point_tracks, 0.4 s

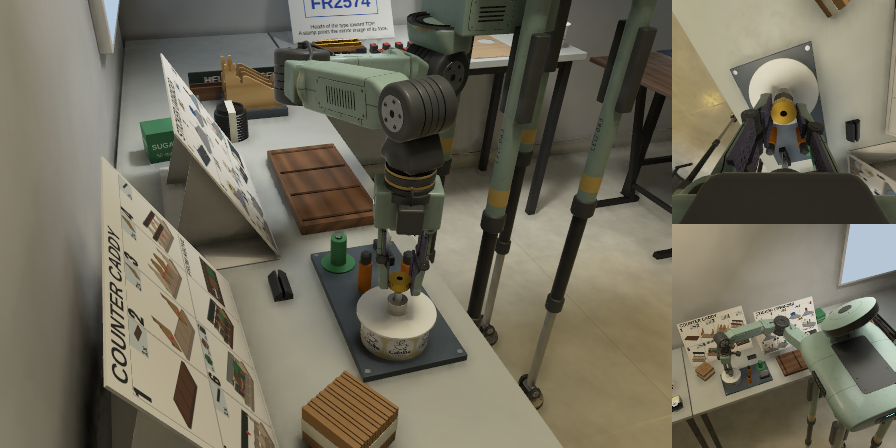R 89 72 780, -2 84 55, -100 -2 0, 30. Base. Camera 612, 2 -84 -55
0: (406.2, 200.7, 0.714)
1: (416.5, 275.0, 0.780)
2: (380.7, 274.1, 0.780)
base: (0.000, 0.000, 0.000)

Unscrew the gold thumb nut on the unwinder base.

0: (407.0, 198.6, 0.711)
1: (412.4, 270.7, 0.782)
2: (386.0, 275.2, 0.773)
